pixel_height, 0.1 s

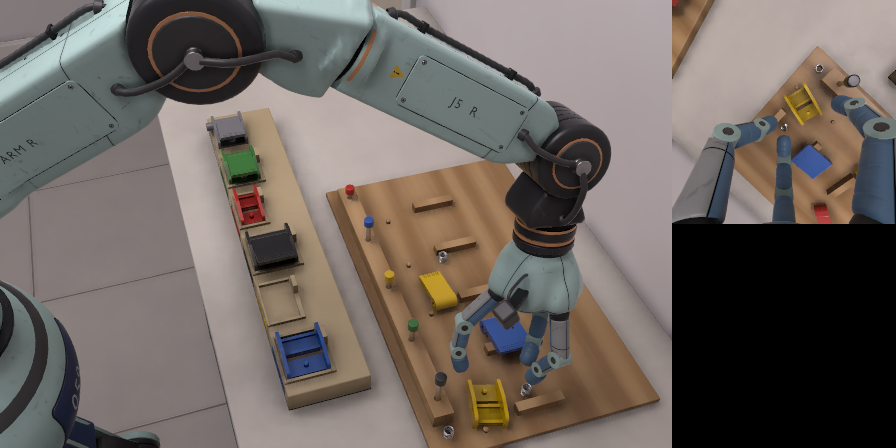R 204 710 464, -1 95 -32, -47 27 84, 51, tips 0 -17 147, 57 33 146, -15 8 147. Base. Camera 794, 0 73 69, 100 0 0

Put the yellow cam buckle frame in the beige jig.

R524368071500495499499t500500500i500500500m500500500 B500500500
